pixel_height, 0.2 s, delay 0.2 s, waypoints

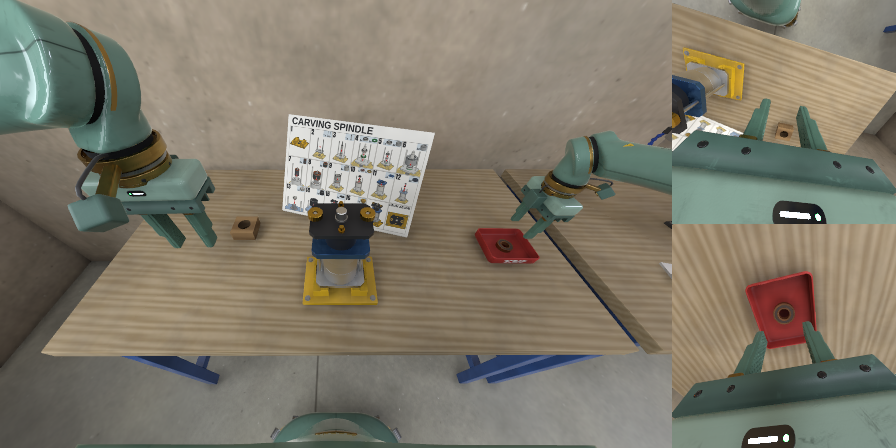R 497 445 394, 0 100 0, 1 0 -100, 51. L -214 263 208, 0 100 0, -100 0 -3, 38. Base. Head 0 48. Camera 545, 0 74 67, 100 0 0

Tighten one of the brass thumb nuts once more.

R538209160500500499500 L192237282500500500500 B500500500
